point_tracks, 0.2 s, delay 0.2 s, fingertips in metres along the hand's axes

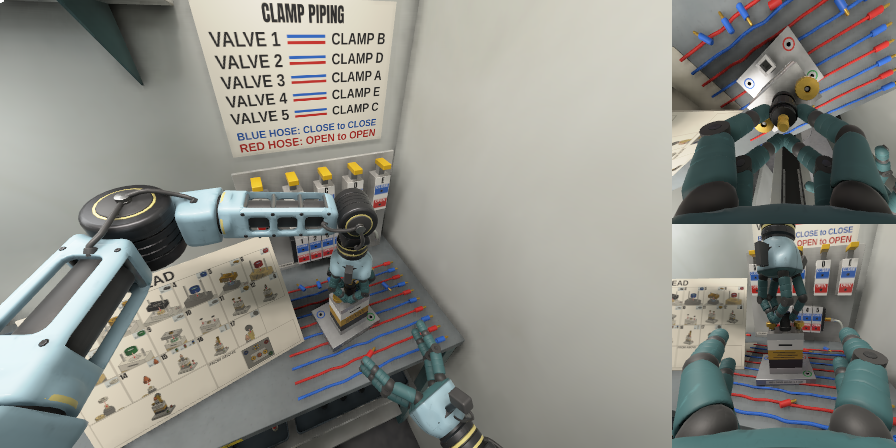R 112 237 448, -51 -59 63, 86 -32 40, 112, tips 19 -66 131, 19 66 131, -19 66 131, -19 -66 131. L 31 153 537, 0 78 63, 98 11 -14, 23, tips 20 19 130, 19 -20 130, -19 -5 130, -19 5 130. Base. Camera 1476, 0 -78 -62
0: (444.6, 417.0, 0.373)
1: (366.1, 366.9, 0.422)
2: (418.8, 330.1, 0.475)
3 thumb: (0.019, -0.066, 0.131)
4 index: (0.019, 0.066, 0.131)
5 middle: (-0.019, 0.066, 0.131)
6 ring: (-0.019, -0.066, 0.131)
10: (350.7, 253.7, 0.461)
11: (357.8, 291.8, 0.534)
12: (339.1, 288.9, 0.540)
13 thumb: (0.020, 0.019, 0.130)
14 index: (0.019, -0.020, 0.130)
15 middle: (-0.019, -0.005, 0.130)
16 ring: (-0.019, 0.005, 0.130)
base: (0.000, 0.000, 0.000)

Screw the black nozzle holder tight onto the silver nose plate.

0: (444.7, 417.3, 0.373)
1: (366.1, 367.1, 0.422)
2: (418.8, 330.2, 0.474)
10: (349.4, 254.4, 0.459)
11: (353.3, 292.6, 0.532)
12: (341.2, 289.7, 0.538)
13 thumb: (0.018, 0.002, 0.124)
14 index: (0.021, 0.007, 0.117)
15 middle: (-0.019, 0.018, 0.115)
16 ring: (-0.019, -0.019, 0.115)
